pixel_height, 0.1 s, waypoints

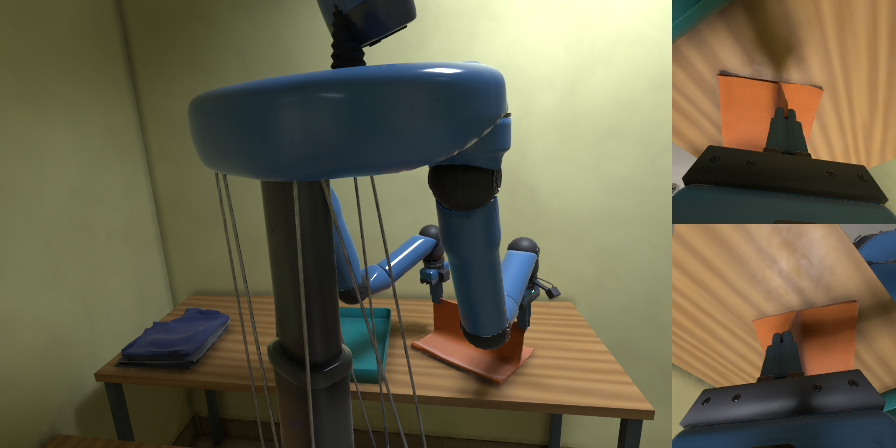R 490 606 1074, 8 99 9, -75 12 -65, 3. L 293 611 1268, 10 99 7, 75 -12 65, 3. Base. Camera 746, -2 25 97, 100 7 0

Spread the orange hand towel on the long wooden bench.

R520317162499500500497 L430294159499500501497 B500500500
